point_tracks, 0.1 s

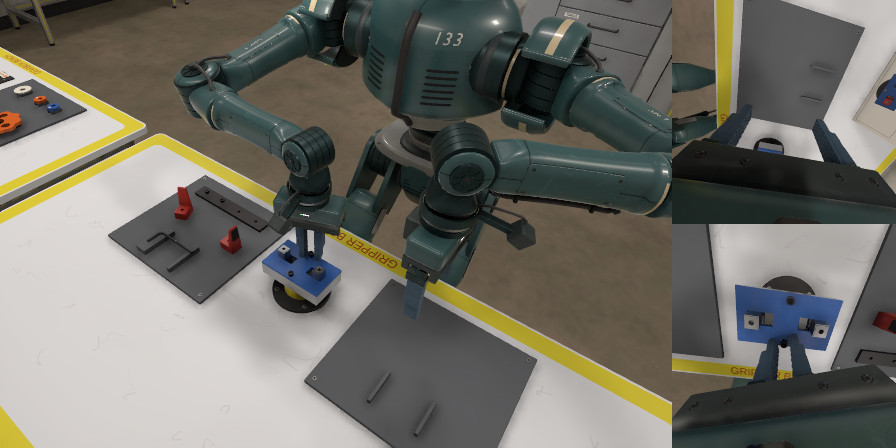R -44 48 795, -2 73 68, -96 -20 19, 17. L 127 85 613, -3 73 68, -59 54 -60, 85. Base. Camera 1459, 3 -73 -68
0: (308.8, 197.9, 0.713)
1: (320.0, 252.2, 0.792)
2: (300.1, 247.8, 0.798)
10: (444.8, 220.5, 0.531)
11: (408.8, 310.4, 0.581)
12: (444.8, 262.7, 0.644)
base: (0.000, 0.000, 0.000)

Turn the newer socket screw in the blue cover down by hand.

0: (308.7, 197.9, 0.713)
1: (320.4, 250.2, 0.795)
2: (299.5, 249.8, 0.795)
10: (444.8, 220.6, 0.531)
11: (408.8, 310.4, 0.581)
12: (444.7, 262.7, 0.644)
